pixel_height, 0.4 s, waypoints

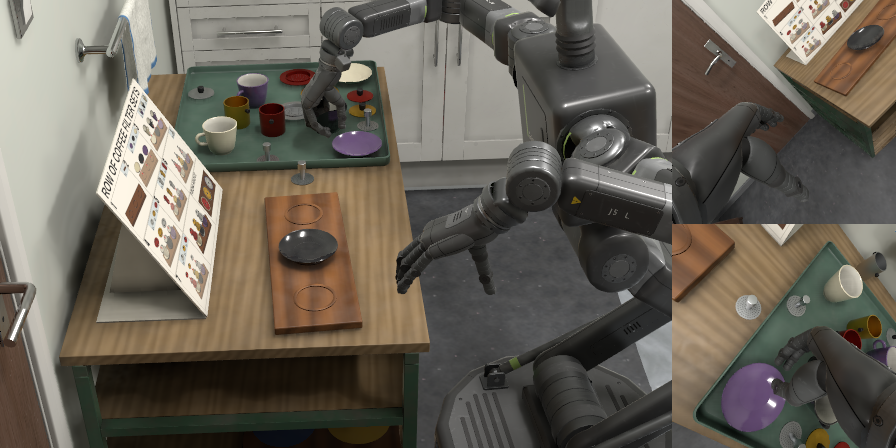R -31 1032 1924, 37 93 4, -92 38 -9, 19, tips 15 30 124, 24 63 125, 7 64 125, -10 40 66, -21 39 60. L 137 856 1130, 0 100 0, 97 0 -24, 96, tips 15 12 123, 21 -106 124, 4 -106 125, -13 -107 122, -28 -104 102. Base. Camera 1099, -1 56 83, 100 2 0

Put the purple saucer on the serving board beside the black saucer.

R334143027499499500501t500500500i500500500m500500500r500500500l500500500 L447281243 B500500500
